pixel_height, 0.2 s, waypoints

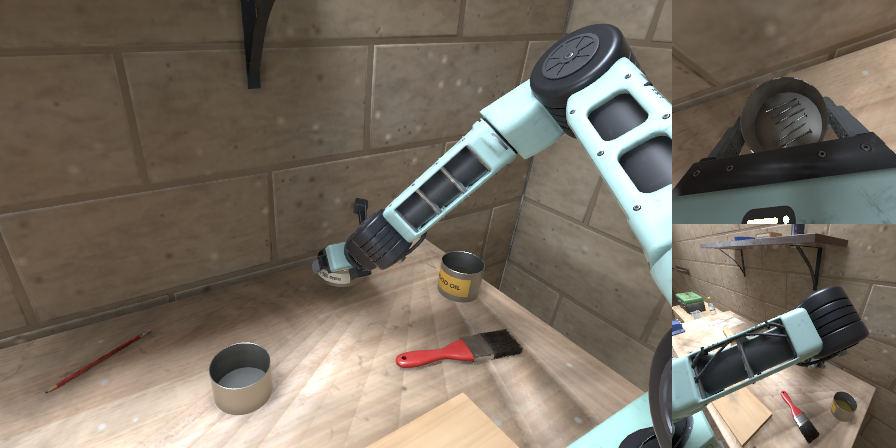R 17 475 718, -28 66 70, 93 0 37, 98. Camera 530, 1 47 88, 100 -1 0

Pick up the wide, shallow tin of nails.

R326272062497501501490
